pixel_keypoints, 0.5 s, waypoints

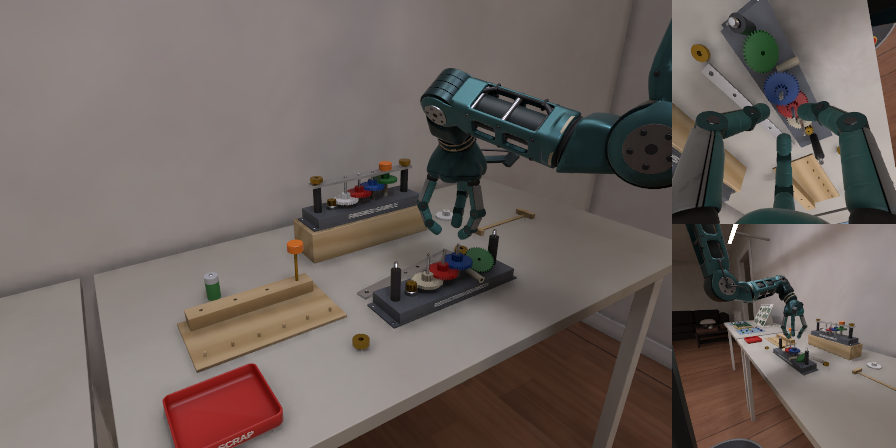R 208 3 790, 4 92 40, -49 36 -79, 36, tips 0 -27 153, 23 13 153, -23 13 152. Base. Camera 1257, -3 -92 -40

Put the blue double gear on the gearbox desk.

R648397517646483523637503510t500492500i508505500m493504500 B500500500
